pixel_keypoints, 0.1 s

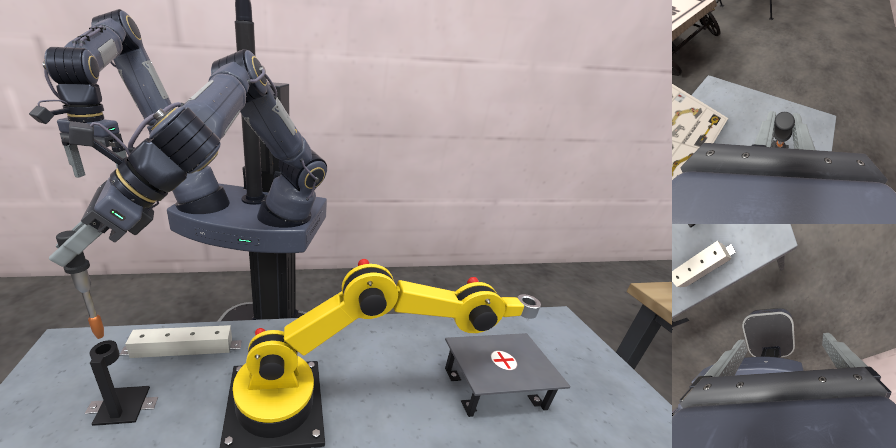R -530 -112 794, -5 89 45, -97 -15 18, 110. L -370 35 482, -75 67 2, -37 -44 82, 23. Base. Camera 593, 5 -89 -45

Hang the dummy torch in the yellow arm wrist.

R252344500291430500242420500 L314444517252525496249536533 B500500500
